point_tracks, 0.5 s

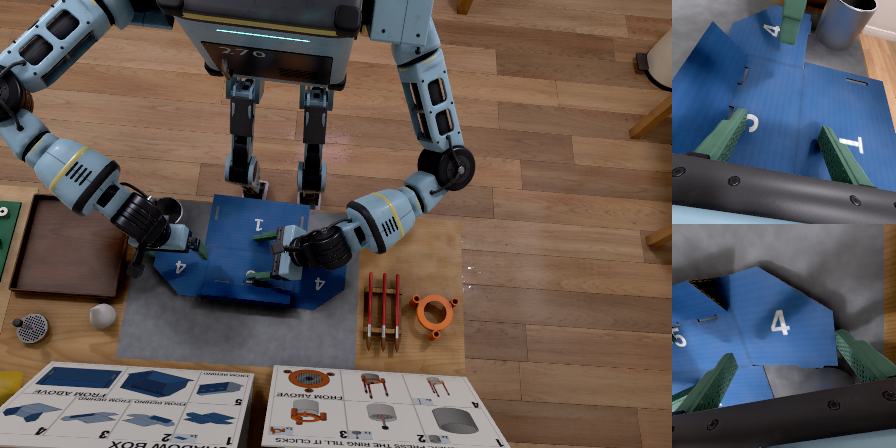R -348 63 1202, 10 37 92, -99 -5 13, 110. L -181 75 1234, -83 13 55, 9 -93 35, 80. Base. Camera 1212, 8 -35 -94
0: (155.2, 232.7, 1.091)
1: (205.4, 253.5, 1.194)
2: (149.3, 250.0, 1.210)
10: (296.9, 251.0, 1.168)
11: (258.3, 235.5, 1.252)
12: (252.0, 277.5, 1.216)
base: (0.000, 0.000, 0.000)

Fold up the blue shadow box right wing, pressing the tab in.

0: (153.4, 231.8, 1.083)
1: (206.3, 252.3, 1.182)
2: (151.1, 249.7, 1.205)
10: (296.8, 251.6, 1.176)
11: (259.3, 236.3, 1.261)
12: (252.9, 278.0, 1.226)
